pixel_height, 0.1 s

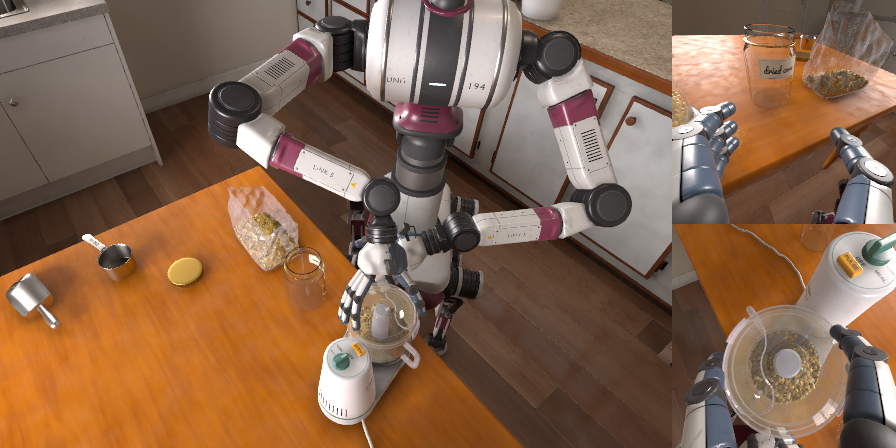R 86 783 496, 3 80 -60, -98 -8 -17, 126, tips 0 -77 144, 23 60 150, 0 78 145, -23 81 143. L 60 859 680, -93 34 -12, -12 0 99, 109, tips 0 64 144, 23 -62 147, 0 -62 146, -23 -62 147. Camera 917, -1 73 69, 100 1 0

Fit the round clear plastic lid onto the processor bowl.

R382313134500500500500t500498499i500501500m500501500r500500499 L364263057500500500499t500499500i500500500m500500500r500500500
